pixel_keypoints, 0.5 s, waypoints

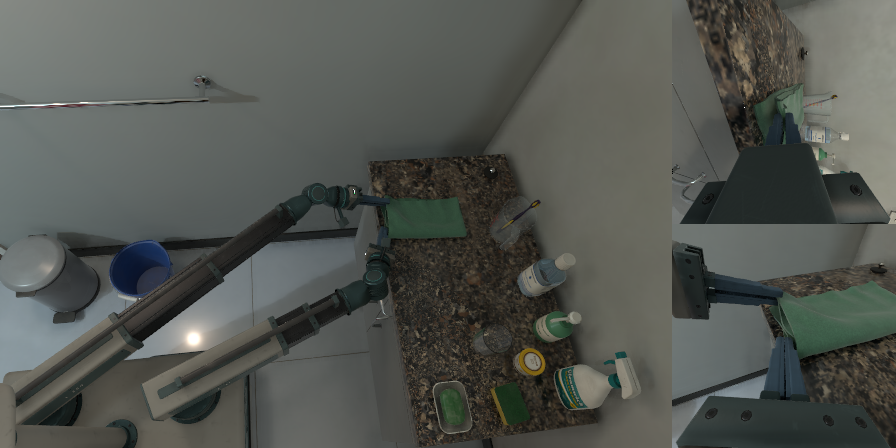R 149 23 1329, 18 -59 79, 95 32 3, 0. L 155 -69 1344, 92 7 40, 39 -42 -82, 4. Camera 2075, 7 -44 -90

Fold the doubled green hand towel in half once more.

R543546500542507500550512500 L513462504546467511544470505
